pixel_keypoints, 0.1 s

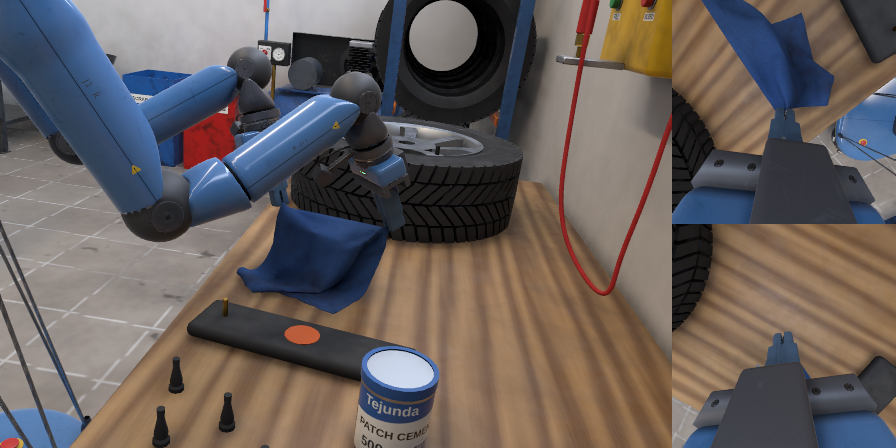R 96 -7 971, 30 80 52, 48 34 -81, 3. L -99 -44 1019, 21 96 18, -88 26 -40, 3. Camera 454, 9 -93 -35

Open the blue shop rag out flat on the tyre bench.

R541414538552499536561508533 L436374532440475532454470534
